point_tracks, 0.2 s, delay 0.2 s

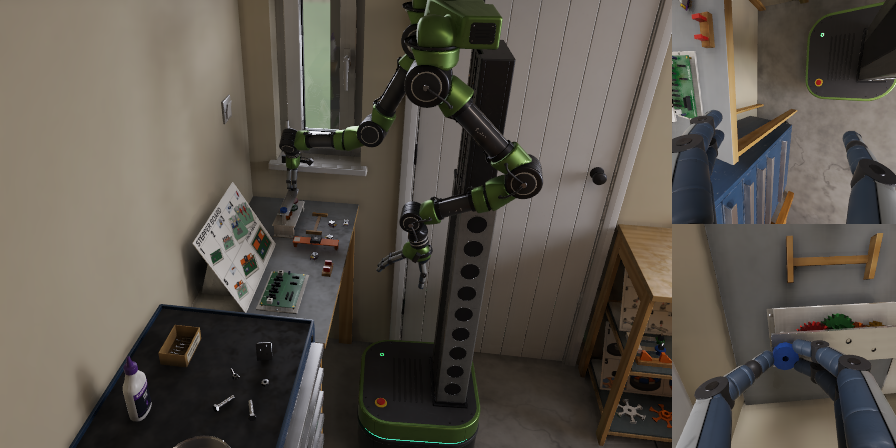R -177 -159 2489, -2 88 47, -10 47 -88, 19, tips 0 -19 145, 12 18 146, -12 17 146. L 212 168 1950, -38 71 59, 90 42 7, 126, tips 0 75 145, 12 -74 147, -12 -74 147. Base. Camera 2083, 0 -85 -52
0: (292.1, 157.8, 2.433)
1: (293.1, 182.9, 2.506)
2: (291.6, 186.7, 2.472)
3: (0.000, -0.019, 0.145)
4: (0.012, 0.018, 0.146)
5: (-0.012, 0.017, 0.146)
10: (416.8, 249.3, 1.878)
11: (420.1, 283.9, 1.955)
12: (379.8, 265.3, 1.945)
13: (0.000, 0.075, 0.145)
14: (0.012, -0.074, 0.147)
15: (-0.012, -0.074, 0.147)
base: (0.000, 0.000, 0.000)

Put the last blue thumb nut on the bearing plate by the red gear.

0: (293.3, 158.7, 2.428)
1: (295.6, 184.7, 2.493)
2: (290.1, 185.5, 2.485)
3: (0.000, -0.007, 0.141)
4: (0.012, 0.008, 0.143)
5: (-0.012, 0.010, 0.144)
10: (416.8, 249.3, 1.878)
11: (420.0, 283.9, 1.955)
12: (379.8, 265.3, 1.945)
